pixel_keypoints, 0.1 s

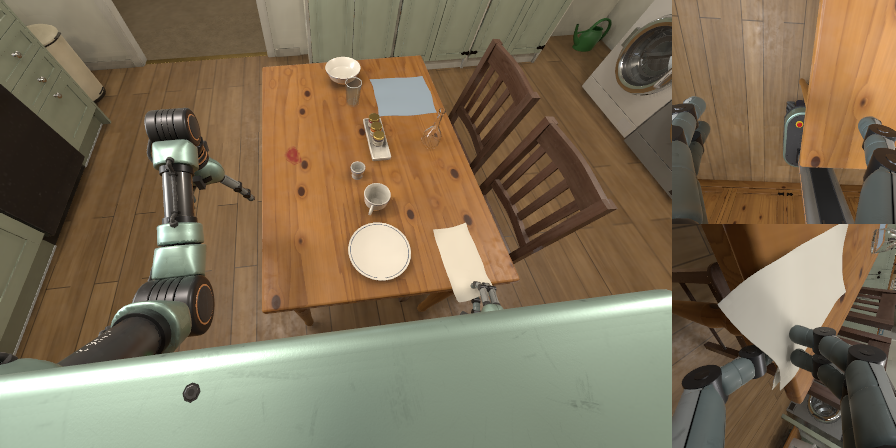R 399 191 794, 12 -45 88, 9 -88 -47, 7, tips 0 -11 143, 12 13 145, -12 13 145. L -296 -63 720, 0 47 88, 99 -11 6, 126, tips 0 75 145, 12 -74 147, -12 -74 147. Camera 1555, 0 -47 -88

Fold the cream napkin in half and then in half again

R654647500637602498639595503t500500501i500499500m500499500 L365417500413458500356466500
